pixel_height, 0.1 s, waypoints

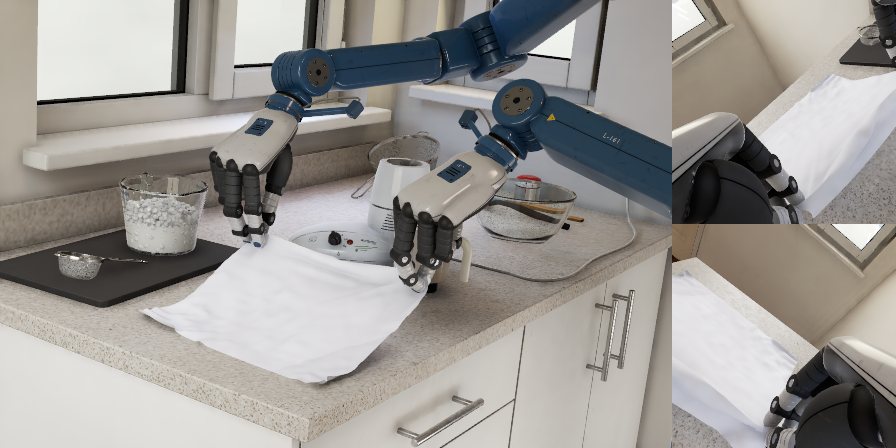R -94 436 1649, 0 100 0, -57 0 -82, 0, tips 22 57 177, 34 74 178, 9 71 178, -15 61 80, -31 59 72. L 152 435 1474, -8 99 12, 83 0 55, 0, tips 21 -54 177, 34 -71 178, 9 -71 179, -14 -61 80, -31 -59 72. Camera 532, 2 24 97, 100 -8 0

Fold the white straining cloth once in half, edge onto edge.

R260241076500500499501t500510497i499495498m499495497r501499500l501499501 L420285077499501500500t500489496i498505498m499506497r500500500l501500500
